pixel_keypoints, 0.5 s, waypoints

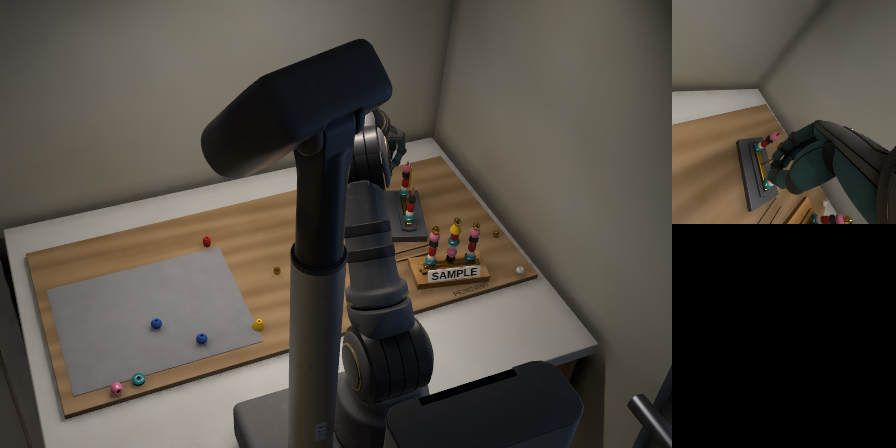R 89 -109 1625, -6 74 67, 77 -39 50, 10, tips 12 28 104, 20 50 105, 5 52 105. Base. Camera 1160, 5 -74 -67

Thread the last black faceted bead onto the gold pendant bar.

R586316507574398509583393504t501511497i499496499m500494498 B500500500
